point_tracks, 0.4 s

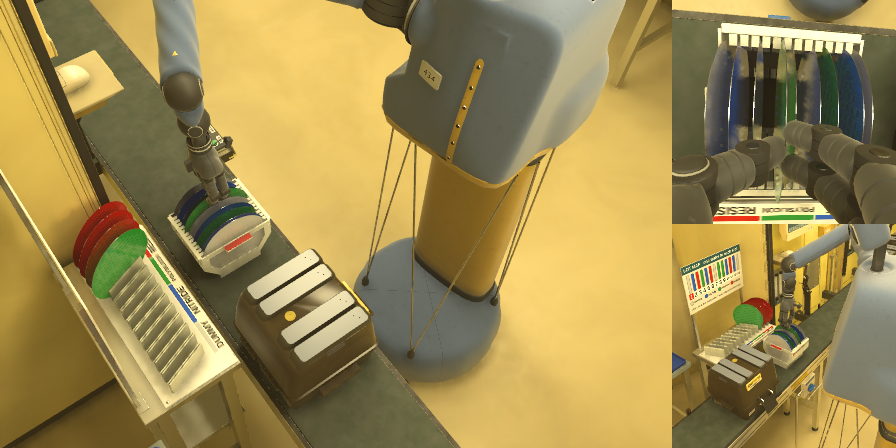R -321 -80 1927, 4 60 80, 60 63 -50, 0, tips 0 -9 176, 15 8 177, -15 9 177. Base. Camera 1811, 2 -55 -84
0: (203.8, 161.5, 1.831)
1: (210.0, 189.9, 1.932)
2: (213.9, 194.6, 1.922)
3: (0.000, -0.009, 0.176)
4: (0.015, 0.008, 0.177)
5: (-0.015, 0.009, 0.177)
base: (0.000, 0.000, 0.000)

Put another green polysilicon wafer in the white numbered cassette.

0: (204.0, 162.7, 1.837)
1: (210.1, 191.1, 1.938)
2: (214.0, 195.7, 1.928)
3: (0.000, 0.006, 0.168)
4: (0.015, -0.004, 0.172)
5: (-0.015, -0.003, 0.172)
